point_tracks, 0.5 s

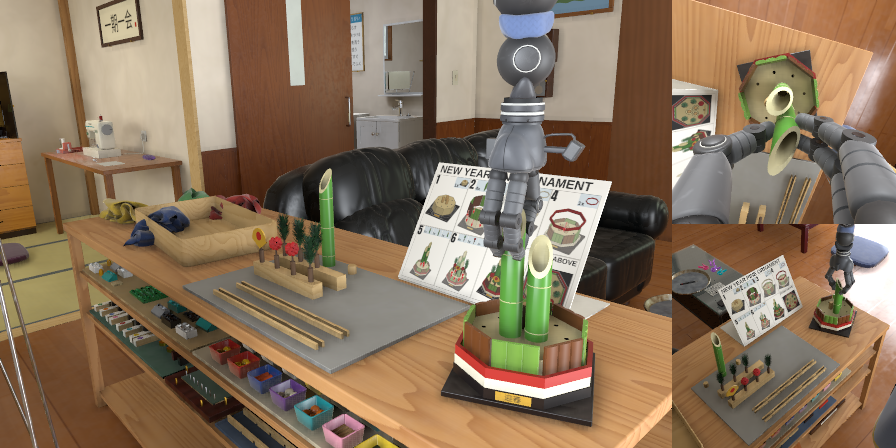R 269 26 838, 2 97 25, -64 21 -74, 22, tips 0 -22 176, 15 23 177, -15 23 178. Camera 476, -4 -97 -25
0: (518.3, 161.2, 0.808)
1: (519.1, 237.1, 0.854)
2: (507.8, 243.7, 0.823)
3: (0.000, -0.022, 0.176)
4: (0.015, 0.023, 0.177)
5: (-0.015, 0.023, 0.178)

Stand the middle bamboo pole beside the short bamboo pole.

0: (518.4, 161.5, 0.808)
1: (520.0, 237.0, 0.857)
2: (507.1, 244.5, 0.821)
3: (0.000, -0.025, 0.177)
4: (0.015, 0.027, 0.178)
5: (-0.015, 0.027, 0.178)
